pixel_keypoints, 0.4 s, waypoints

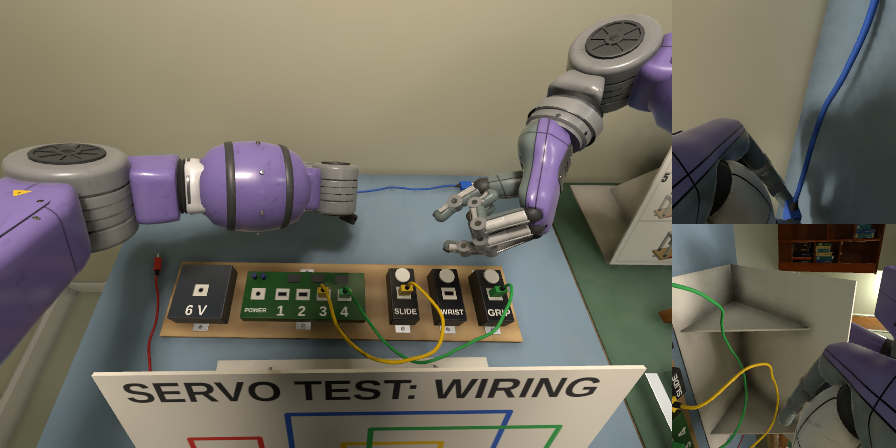R 133 5 355, -82 36 45, 9 85 -51, 14, tips 15 27 124, 15 67 125, 6 43 74, -10 40 66. L -150 -60 603, -76 39 52, 8 85 -52, 5, tips 15 -32 124, 16 -61 126, 6 -44 66, -10 -42 58. Base. Head 0 59. Camera 1340, 0 -52 -86

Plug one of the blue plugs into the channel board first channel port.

R731442500608484503617526497t500499500i500500500m500500500r500500500 L465402481423454485423442480t501492498i501508498m500500499r500500499 B500500500 E500496
